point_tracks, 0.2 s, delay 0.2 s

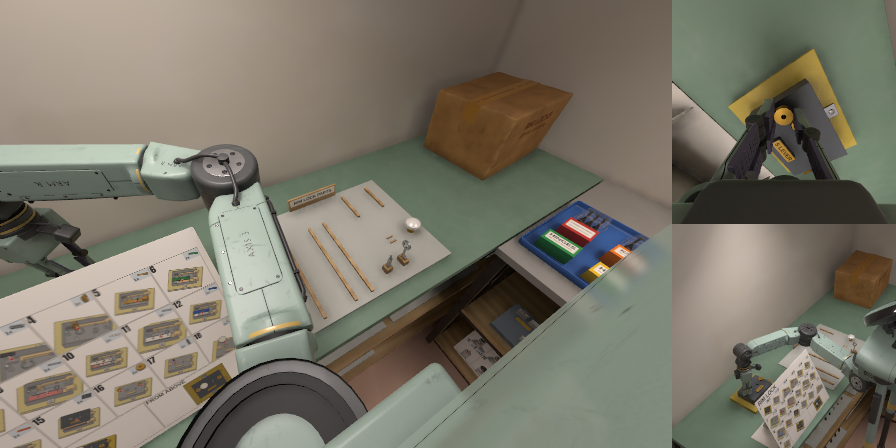R -527 100 506, 0 67 74, 4 -74 67, 23. Base. Head -30 48. Camera 534, 0 -67 -74
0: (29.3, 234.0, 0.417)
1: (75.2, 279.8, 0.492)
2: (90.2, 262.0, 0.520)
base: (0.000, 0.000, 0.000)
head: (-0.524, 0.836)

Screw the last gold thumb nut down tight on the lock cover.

0: (33.3, 236.1, 0.422)
1: (79.6, 279.3, 0.499)
2: (91.5, 265.1, 0.523)
